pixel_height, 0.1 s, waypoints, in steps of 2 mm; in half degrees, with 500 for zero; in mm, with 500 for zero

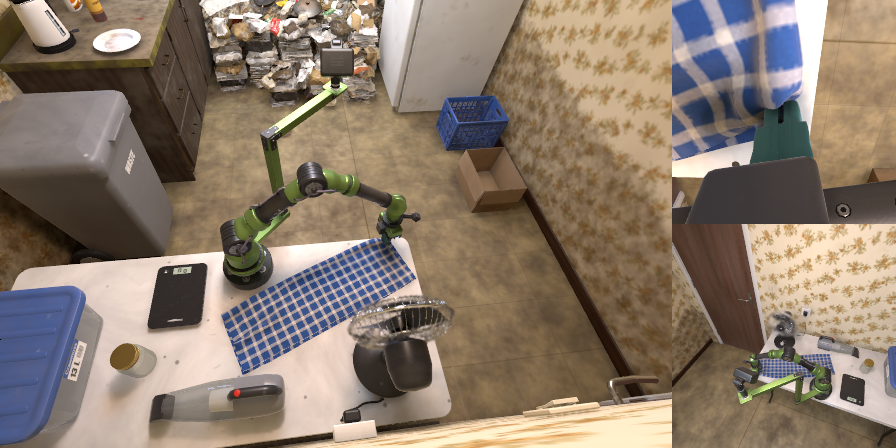R 218 1048 619, 0 100 0, -33 0 94, 2. Camera 1819, 2 84 55, 100 -3 0

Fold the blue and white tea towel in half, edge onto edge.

R385238387498504507499
